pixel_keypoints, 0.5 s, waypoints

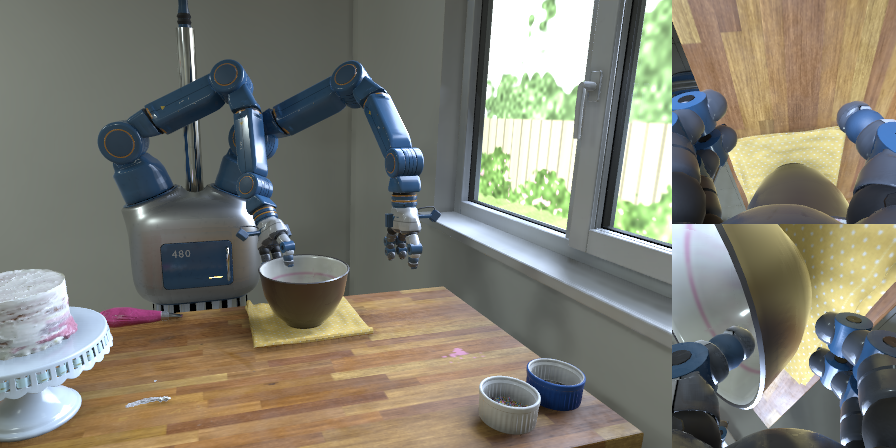R -128 97 1140, 36 87 -34, -45 49 75, 40, tips 0 -32 116, 15 30 118, -16 30 117. L 163 73 1133, 3 99 14, 26 13 -96, 74, tips 0 49 116, 15 -47 117, -15 -47 117. Camera 469, 1 -97 -23

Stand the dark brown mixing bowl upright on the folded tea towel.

R423455487442514490432530497t500500500i500500500m500500500 L567470500574549503560539497t500500500i500500500m500500500
